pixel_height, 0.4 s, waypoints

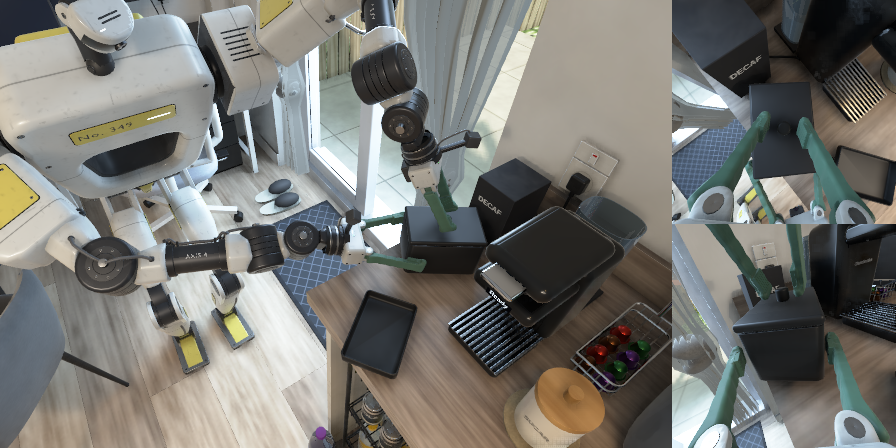R 172 697 610, 97 17 16, 16 3 -99, 124. L 237 615 608, 45 88 -11, -24 0 -97, 44. Camera 748, 1 73 69, 100 -1 0

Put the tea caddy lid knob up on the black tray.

R410239051500500500471 L446215131500500500500
